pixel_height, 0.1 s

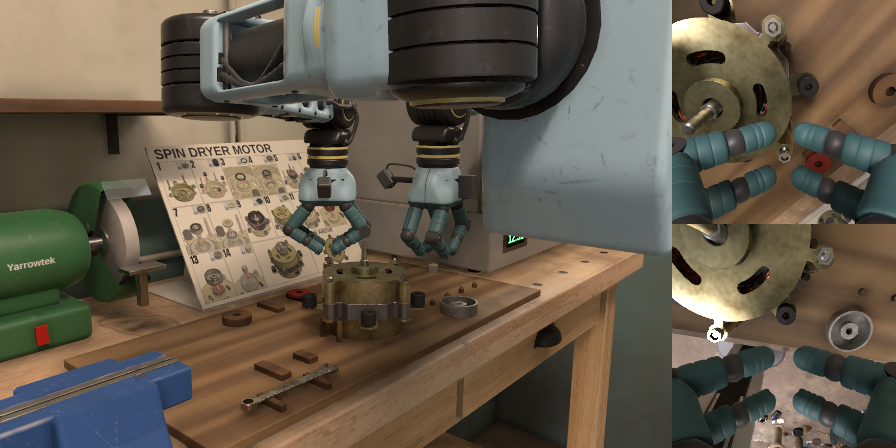R 141 203 824, 1 100 0, 53 -1 85, 11, tips 19 -14 109, 19 14 109, -19 14 109, -19 -14 109. L -13 207 868, 0 100 0, -100 0 5, 10, tips 19 13 109, 19 -13 109, -19 -13 109, -19 13 109. Base. Camera 318, 0 18 98, 100 0 0

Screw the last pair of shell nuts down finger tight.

R426263112499460501499t500500500i500500500m500499500r500500500 L327256111500499500499t500500500i500500500m500499500r500499500 B500500500
